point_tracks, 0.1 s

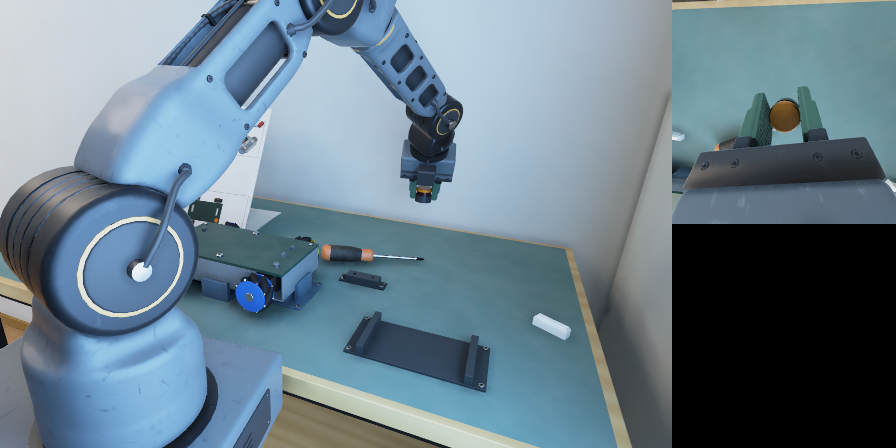R 177 -71 842, 8 62 78, 98 11 -19, 31. Base. Camera 362, 3 -93 -35
0: (429.0, 141.8, 0.748)
1: (410.5, 186.6, 0.847)
2: (436.2, 188.9, 0.837)
base: (0.000, 0.000, 0.000)

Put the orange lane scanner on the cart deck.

0: (423.3, 143.2, 0.728)
1: (407.3, 189.9, 0.823)
2: (417.6, 190.5, 0.822)
